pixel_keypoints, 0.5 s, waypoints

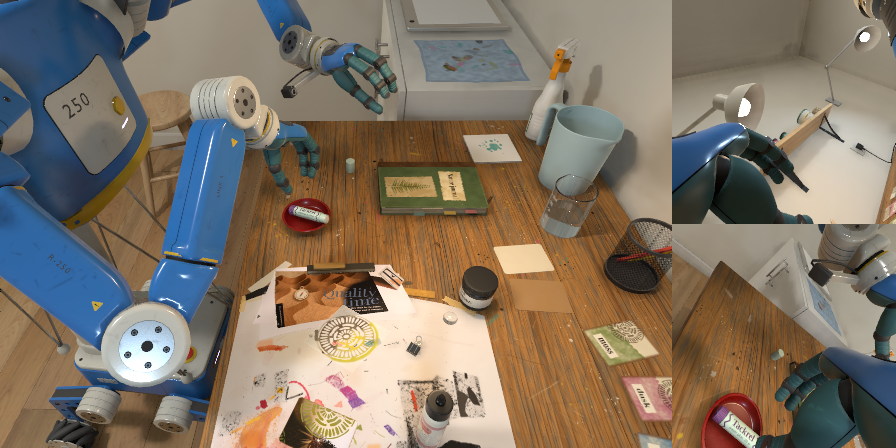R -70 -82 780, 19 76 62, 54 -60 58, 40, tips 16 20 124, 21 74 125, 5 74 125. L 76 -211 727, 68 73 -5, -17 23 96, 46, tips 15 -16 124, 24 -78 125, 6 -77 125. Base. Camera 598, -2 -71 -70

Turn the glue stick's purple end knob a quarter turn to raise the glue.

R435323480445430483463406480t499500500i500500500m499500501 L495236500539326503549295497t500500500i500500500m500499500 B500500500
